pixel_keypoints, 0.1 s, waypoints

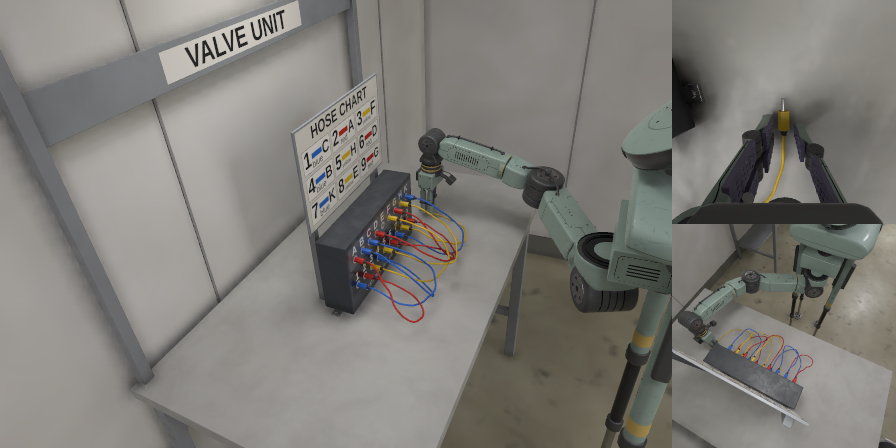R 321 -58 1687, 8 82 57, 58 -50 64, 26. Base. Camera 934, -11 -83 -54

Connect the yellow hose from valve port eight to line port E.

R593432503590481505594473501 B500500500
